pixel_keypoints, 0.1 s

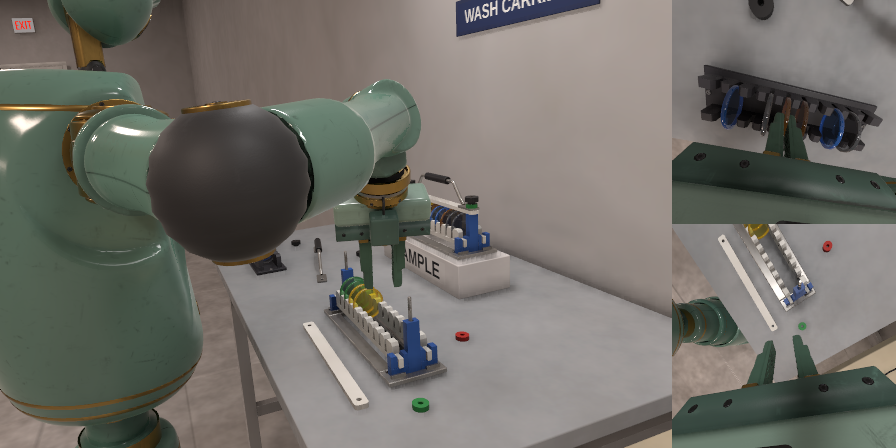R 60 67 664, 7 85 53, 100 -8 -1, 26. L -221 39 1455, 7 96 25, 35 21 -91, 4. Base. Camera 434, -8 -97 -24

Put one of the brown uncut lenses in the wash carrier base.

R543455500 L415447497421510500420509494 B500500500
